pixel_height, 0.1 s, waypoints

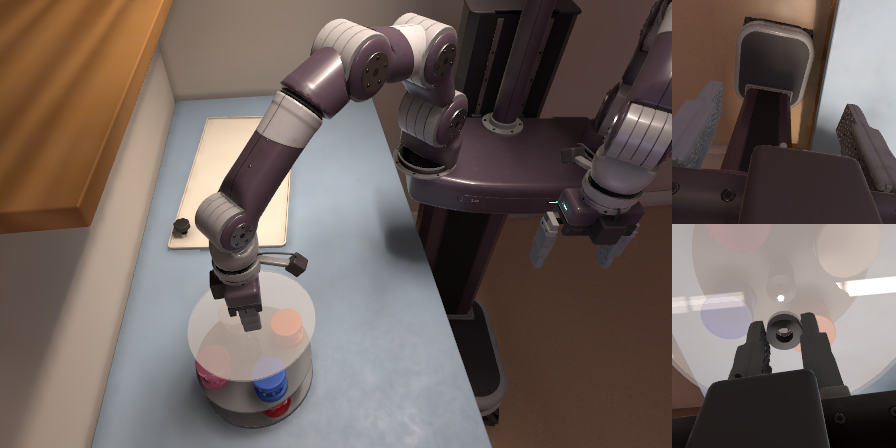R -142 643 413, 1 100 0, -21 0 98, 27. L 365 530 446, 0 100 0, -100 0 1, 94. Base. Camera 853, 0 72 70, 100 0 0

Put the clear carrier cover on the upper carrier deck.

R245318202500500501485 L570255323 B500500500
